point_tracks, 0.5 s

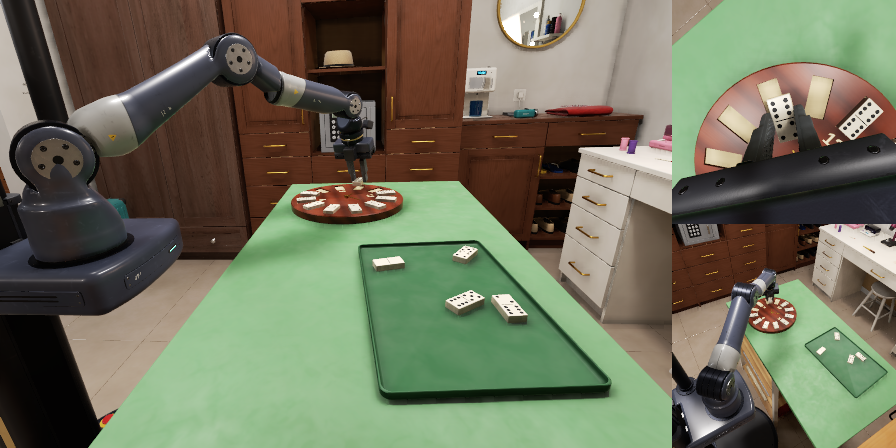R 71 -142 1095, 19 81 55, 91 6 -40, 26. Base. Camera 316, -4 -93 -35
0: (351.6, 139.6, 1.029)
1: (351.2, 176.4, 1.105)
2: (365.3, 176.5, 1.086)
base: (0.000, 0.000, 0.000)

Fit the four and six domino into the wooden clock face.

0: (351.1, 140.5, 1.052)
1: (352.0, 176.3, 1.126)
2: (363.0, 176.2, 1.113)
